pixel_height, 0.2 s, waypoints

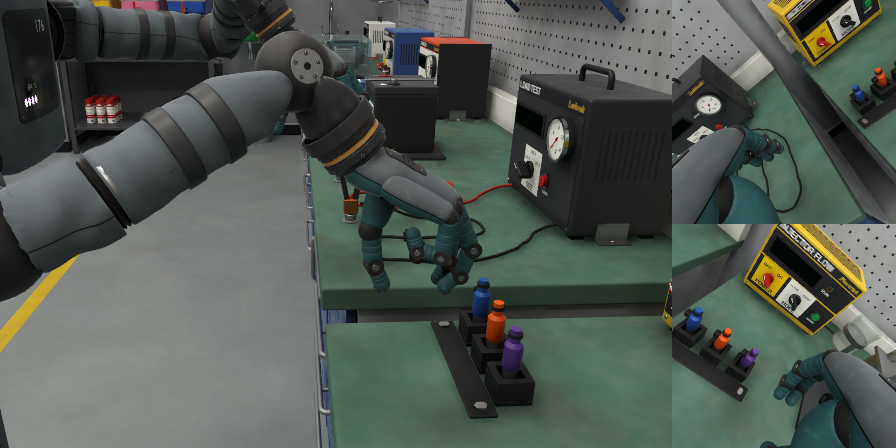R 76 252 516, 3 100 1, 100 -3 7, 42, tips 15 18 124, 24 73 125, 7 76 125, -10 40 66, -21 39 59. L -22 178 843, 0 100 0, -100 0 -7, 96, tips 15 12 123, 21 -106 124, 4 -106 125, -13 -107 122, -28 -104 102. Camera 426, 0 36 93, 100 -1 0

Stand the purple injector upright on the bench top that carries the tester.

R476279156499500504489t501510499i499494499m500493498r500500498l500500500 L318125248
